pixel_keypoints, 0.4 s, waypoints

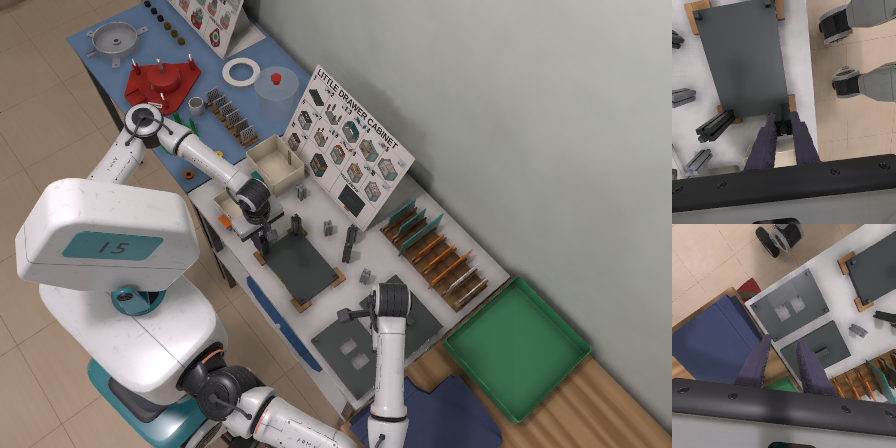R 90 257 1175, -5 45 89, 1 -89 45, 40. L -203 50 1425, -5 45 89, -78 54 -32, 21. Base. Camera 1402, 5 -45 -89

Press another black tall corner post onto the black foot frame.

R545644500539686500538647500 L422499507423530509429524504 B500500500
